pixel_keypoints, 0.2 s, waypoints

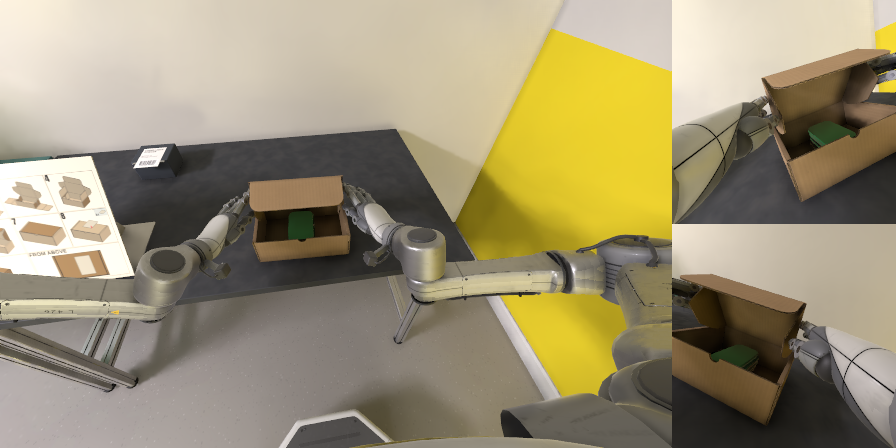R 34 17 673, -44 33 83, -17 -94 28, 43, tips 31 105 101, 28 162 95, 4 166 110, -19 157 105. L -206 37 658, 36 27 89, 3 95 -30, 42, tips 30 -105 101, 29 -164 93, 5 -162 115, -19 -156 105. Base. Camera 1454, 0 -67 -74

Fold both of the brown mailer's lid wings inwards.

R536496518512533519508507512t500500500i518487513r500499500 L386513521420545520421518513t500500500i518514515m500496495r500499499 B500500500
